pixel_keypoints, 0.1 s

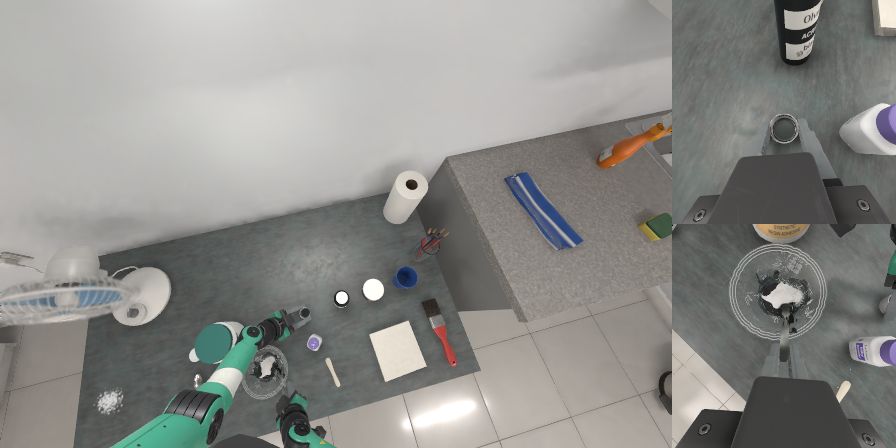R -149 508 740, -29 14 95, 60 -75 29, 11. L -113 322 866, 51 0 86, 51 80 -31, 37. Base. Head 19 69. Camera 943, 0 -36 -93

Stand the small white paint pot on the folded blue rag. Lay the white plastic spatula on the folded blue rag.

R456781494449749497453740493 L444649494471640497465623492 B500500500
